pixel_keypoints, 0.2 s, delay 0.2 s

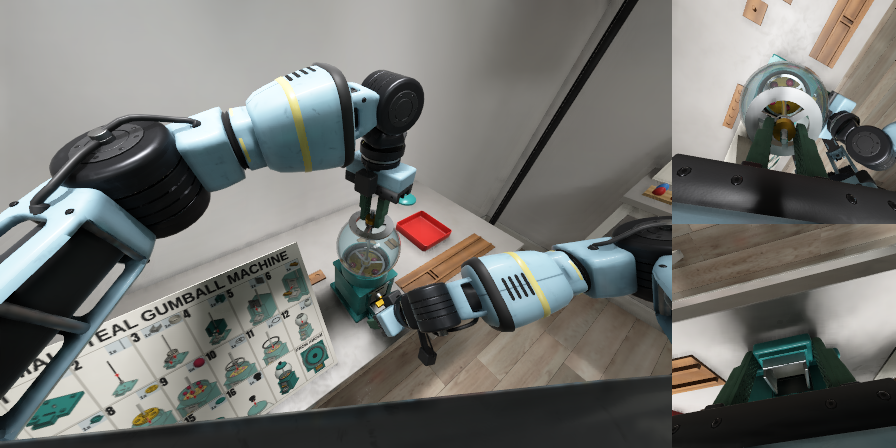R 120 234 571, -23 43 87, -85 35 -40, 64. L 72 -14 450, 0 74 67, 71 47 -52, 24. Base. Camera 576, 0 -74 -67

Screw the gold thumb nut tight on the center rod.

R569629502557624497535646506 L543406500547499491524479508
